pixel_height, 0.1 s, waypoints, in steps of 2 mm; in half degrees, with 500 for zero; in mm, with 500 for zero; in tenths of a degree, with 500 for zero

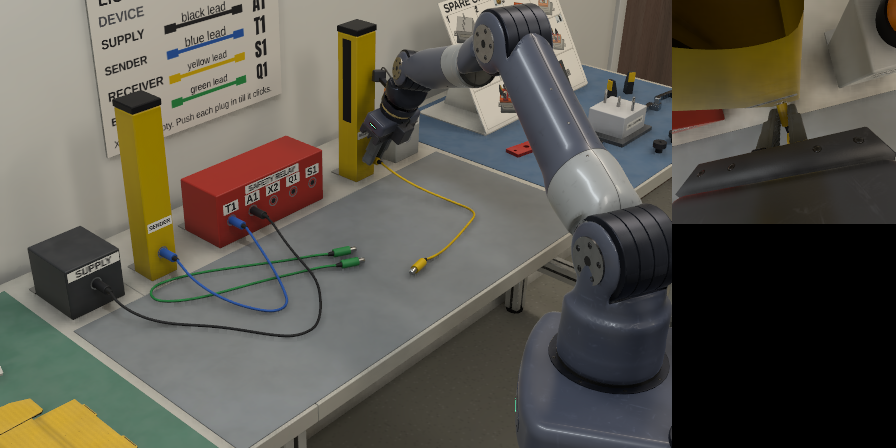R 68 806 1713, -32 90 30, 69 1 73, 14. Base. Camera 1660, 0 49 87, 100 1 0

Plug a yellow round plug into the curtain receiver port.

R370154427501500501486 B501500500
